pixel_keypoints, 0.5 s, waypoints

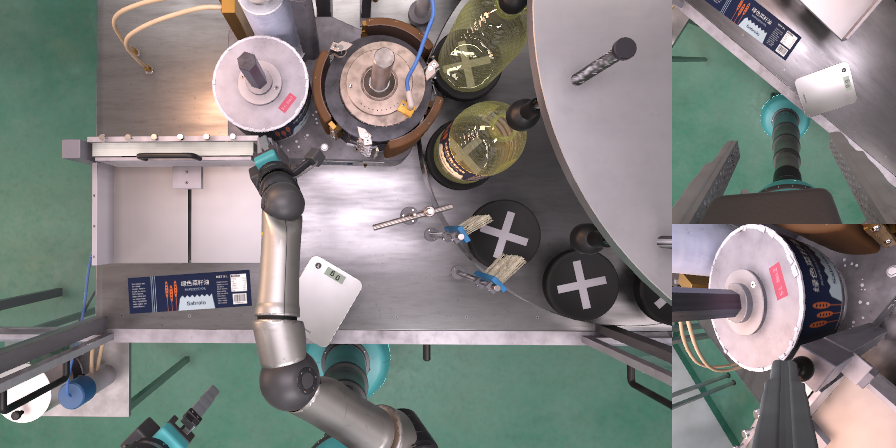R -144 -164 888, -25 -57 78, 35 70 63, 0. L -221 290 668, 3 1 100, 70 -71 -1, 80. Camera 1192, -3 -1 -100

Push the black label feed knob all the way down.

R454422436440358430456394459 L321841500
